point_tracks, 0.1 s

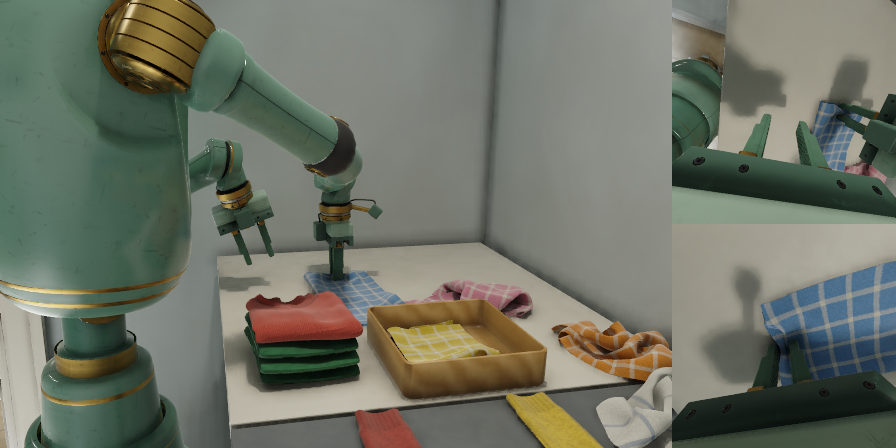R 1 104 1298, 1 97 24, 25 23 -94, 16. L -157 61 1233, 28 88 39, 93 -35 12, 36. Base. Camera 1222, 1 -97 -24
0: (334.6, 217.1, 1.269)
1: (333.3, 269.3, 1.315)
2: (337.5, 274.5, 1.281)
10: (237.2, 200.4, 1.186)
11: (270.7, 248.2, 1.236)
12: (244.5, 258.1, 1.230)
base: (0.000, 0.000, 0.000)

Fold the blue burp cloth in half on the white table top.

0: (334.8, 218.6, 1.266)
1: (333.8, 271.1, 1.310)
2: (337.6, 275.8, 1.280)
10: (237.3, 200.4, 1.186)
11: (270.7, 248.2, 1.237)
12: (244.6, 258.2, 1.230)
